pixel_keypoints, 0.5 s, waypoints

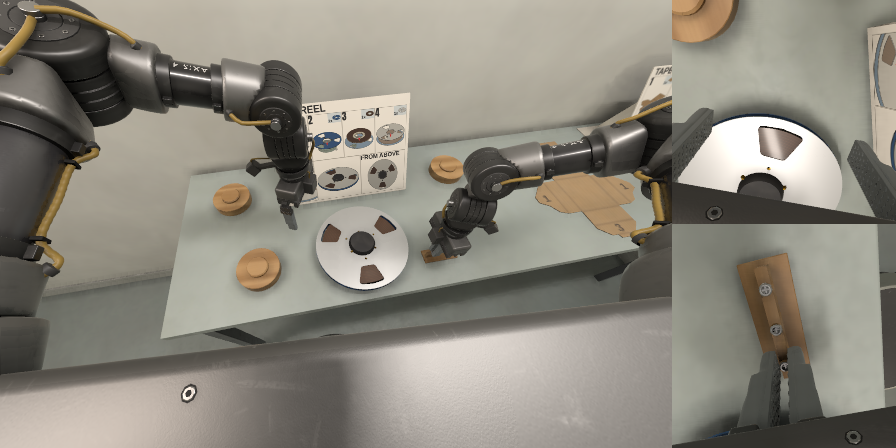R 282 74 675, 0 53 85, 18 83 -52, 8. L -90 -46 608, 0 53 85, 26 -82 51, 110. Base. Head -6 58. Camera 652, 0 -53 -85

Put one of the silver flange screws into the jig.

R617501482598530482601539488 L457422499 B500500500
